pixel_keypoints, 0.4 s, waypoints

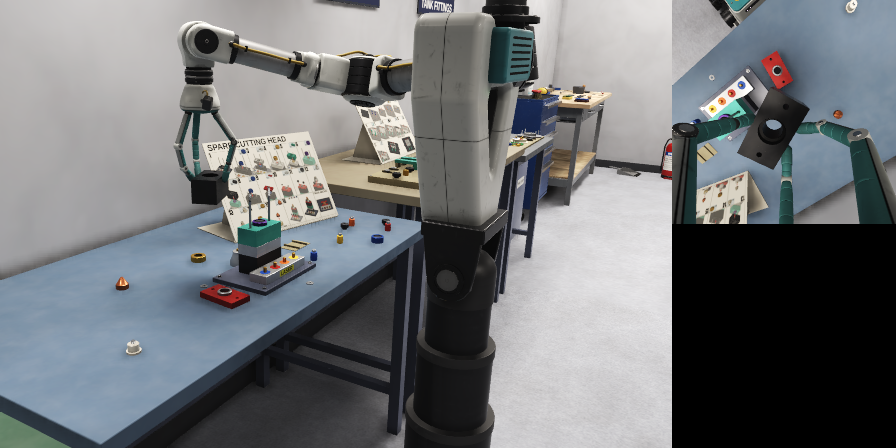R -300 -107 1329, -3 96 29, -99 -6 10, 49, tips 0 -50 199, 20 13 198, -15 13 198. Base. Camera 548, 3 -96 -29

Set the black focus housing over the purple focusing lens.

R403325541413405535393401544t500528496i498484497m504477495 B500500500
